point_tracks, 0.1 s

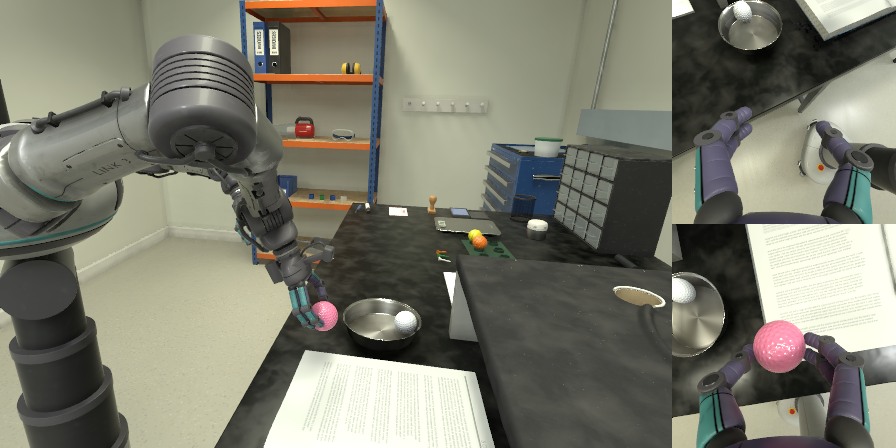R -24 132 558, 43 89 16, -30 31 -90, 37, tips 0 -28 96, 8 21 97, -8 20 97. L -156 26 793, 47 86 -18, -67 22 -71, 53, tips 0 33 96, 8 -32 97, -8 -32 97. Camera 433, 2 -95 -30
0: (281.3, 241.2, 0.539)
1: (324.9, 303.2, 0.584)
2: (311.8, 323.7, 0.532)
3: (0.000, -0.028, 0.096)
4: (0.008, 0.021, 0.097)
5: (-0.008, 0.020, 0.097)
10: (235.7, 187.0, 0.815)
11: (245.5, 239.8, 0.767)
12: (273.9, 231.5, 0.819)
13: (0.000, 0.033, 0.096)
14: (0.008, -0.032, 0.097)
15: (-0.008, -0.032, 0.097)

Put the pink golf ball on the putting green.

0: (310.2, 230.2, 0.520)
1: (357.3, 293.0, 0.561)
2: (352.5, 308.4, 0.521)
3: (0.000, -0.021, 0.095)
4: (0.008, 0.015, 0.096)
5: (-0.008, 0.014, 0.096)
10: (235.7, 187.0, 0.815)
11: (245.5, 239.8, 0.767)
12: (273.9, 231.4, 0.819)
